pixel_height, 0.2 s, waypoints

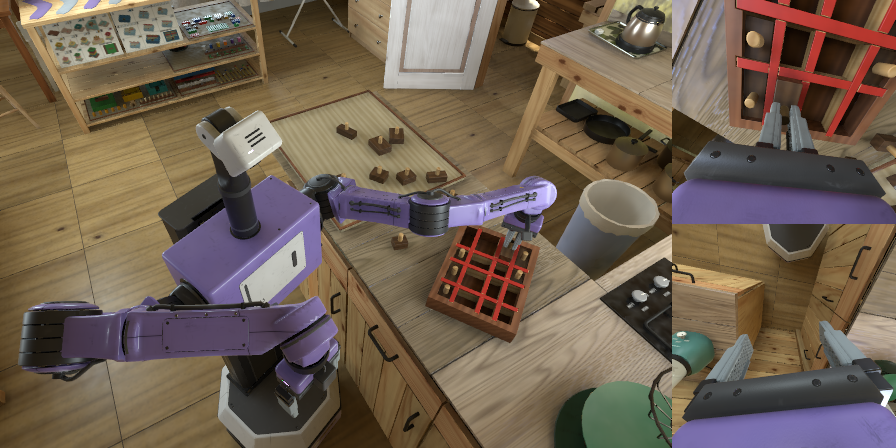R -46 730 269, 0 100 0, 64 0 77, 94. L 519 971 775, 0 100 0, -89 0 46, 14. Base. Camera 1067, 0 75 66, 100 0 0

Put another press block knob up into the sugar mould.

R310384336 L508246073500500500495 B500500500
